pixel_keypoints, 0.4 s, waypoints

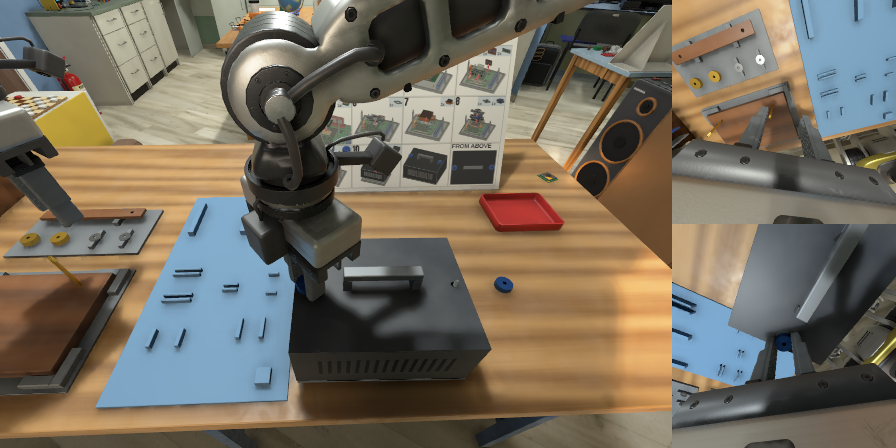R -33 62 318, 0 71 70, 66 53 -54, 21. L -334 -21 339, 0 72 70, 87 34 -35, 44. Base. Head -6 45. Camera 370, 0 -71 -70

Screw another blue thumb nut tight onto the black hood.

R459456503455559515485607489 L136320500 B500500500
